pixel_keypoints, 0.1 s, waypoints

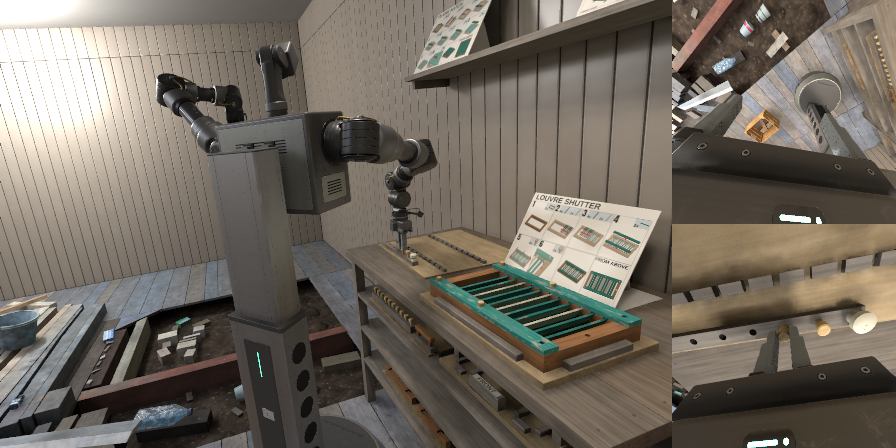R 283 96 1609, 10 97 23, 30 19 -93, 17. L -409 -265 1659, 10 97 24, 83 5 -56, 110. Base. Camera 560, -11 -97 -24

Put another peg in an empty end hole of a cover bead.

R563491499564532495566533505 L402367500417408500396409500 B500500500
